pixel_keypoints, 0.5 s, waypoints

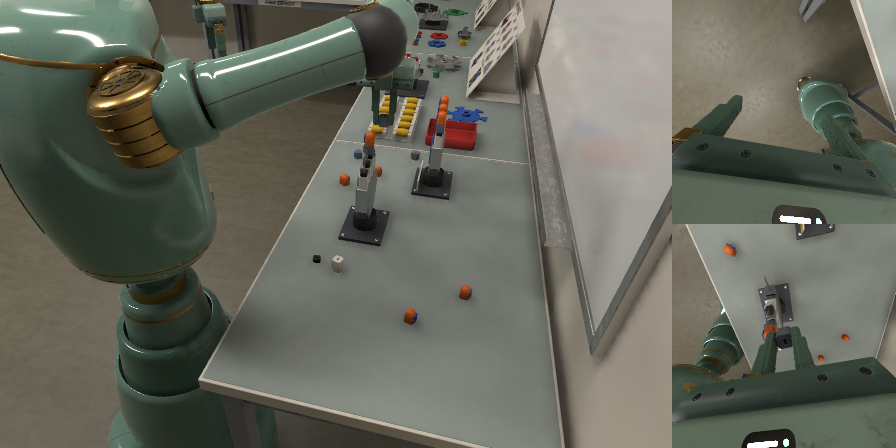R 100 -223 994, 1 80 60, 98 12 -17, 21. L -315 -461 1255, 0 79 61, 42 56 -72, 110. Base. Camera 711, 0 -79 -61

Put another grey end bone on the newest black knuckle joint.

R538252517531336515540337518 L374168500 B500500500
